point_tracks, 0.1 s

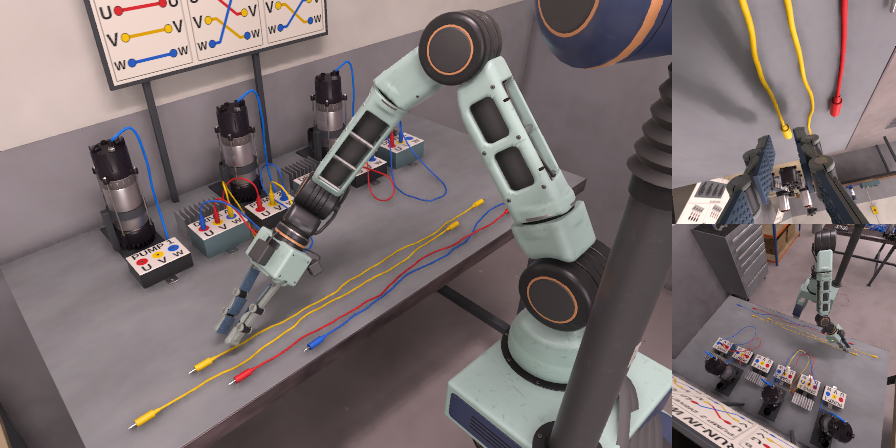R -186 184 919, -55 84 1, 64 43 -64, 25. Base. Camera 715, -4 -82 -56
0: (267.3, 270.3, 0.918)
1: (223.8, 319.9, 0.933)
2: (236.9, 334.1, 0.904)
base: (0.000, 0.000, 0.000)

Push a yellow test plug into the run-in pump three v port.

0: (256.1, 280.2, 0.909)
1: (212.3, 330.3, 0.924)
2: (225.2, 344.8, 0.895)
